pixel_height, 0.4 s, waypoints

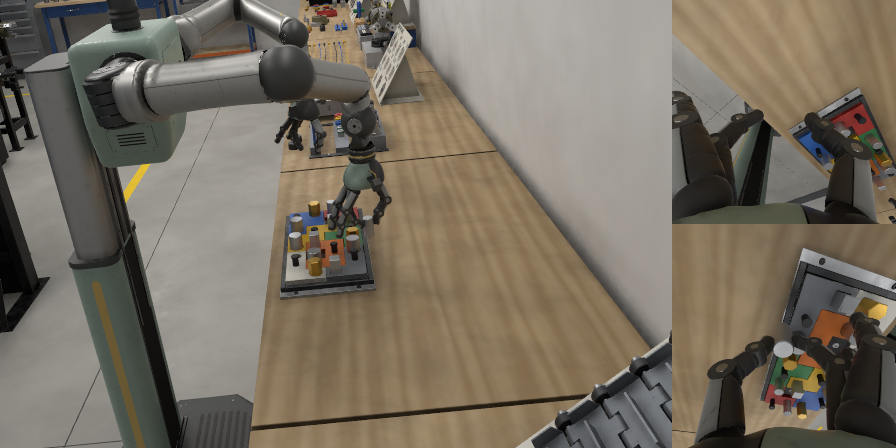R 12 648 1389, 1 100 0, -93 1 -37, 17, tips 0 -19 144, 23 79 144, 0 15 146, -23 78 145. L -135 608 1826, 0 100 0, 75 0 -66, 48, tips 0 34 145, 23 -101 131, 0 -32 146, -23 -102 129. Base. Camera 772, -4 42 90, 100 9 0

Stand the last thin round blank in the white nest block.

R302220123500506501485t500519492i500500500m500471485r500500500 L308146164500500500501t500500500i500497497m500500500r500500500
